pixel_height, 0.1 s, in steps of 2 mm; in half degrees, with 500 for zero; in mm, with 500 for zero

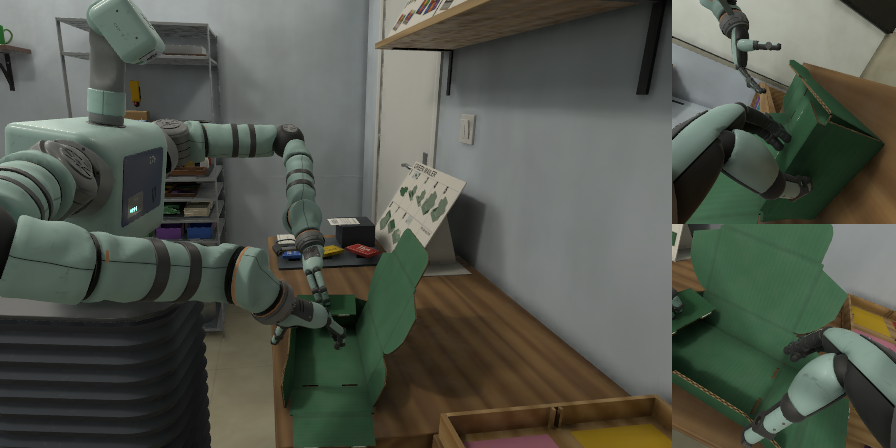R -40 376 659, -8 88 47, 99 3 10, 81, tips 13 -10 103, 18 89 104, 4 90 106. L -21 407 878, 33 92 -22, -6 26 96, 43, tips 13 -11 105, 18 -67 105, 4 -67 105. Camera 1276, 0 27 96, 100 -2 0

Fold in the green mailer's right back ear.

R312348448512501503500t500500500i500500500m500500500 L321301432502500500485t500499500i500513498m500500500
